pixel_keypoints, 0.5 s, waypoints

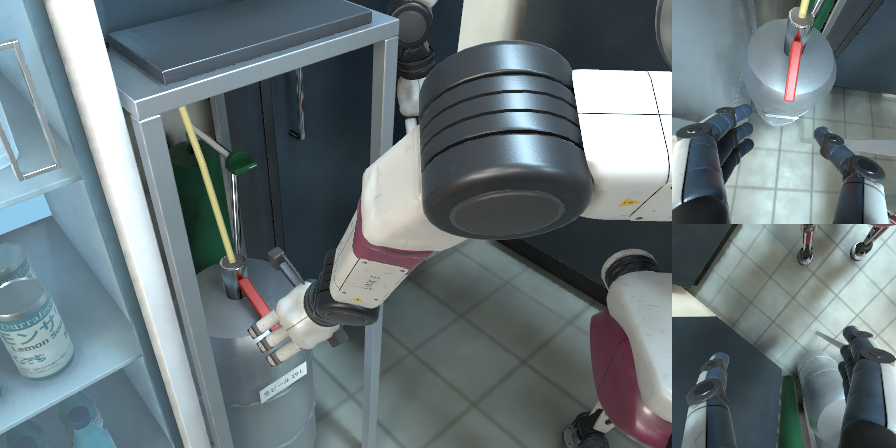R 167 -132 1013, 24 78 58, -9 62 -78, 126, tips 0 -75 145, 23 74 147, 0 74 147, -23 74 147. L -64 148 844, -35 34 88, 75 -47 47, 71, tips 0 45 145, 23 -44 147, 0 -44 147, -23 -44 147. Camera 1175, -1 -79 -62

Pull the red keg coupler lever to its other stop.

R583294500591357500594420500 L473640551470621546417661550t500502500i500499500m500499500r500499500
